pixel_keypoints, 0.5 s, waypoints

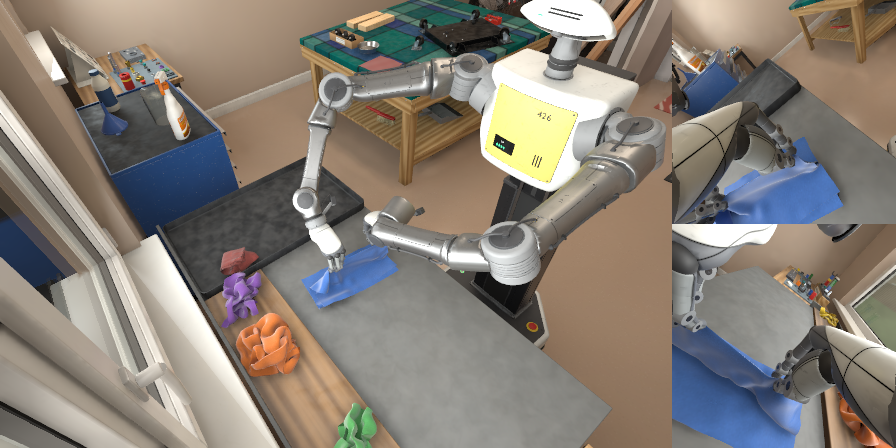R 4 129 1225, 11 74 66, 51 53 -68, 0, tips 17 41 134, 26 54 136, 6 52 135, -11 51 131. L 143 50 1272, 9 72 69, 52 56 -65, 0, tips 17 -42 135, 27 -56 136, 6 -56 136, -12 -52 131. Base. Camera 1061, -7 -69 -72

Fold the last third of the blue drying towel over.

R491517532495557525498562524t502522492i495486494m500495497r500500500 L536480534540523527537519528t503474490i494516493m500507496r500501500 B500500500
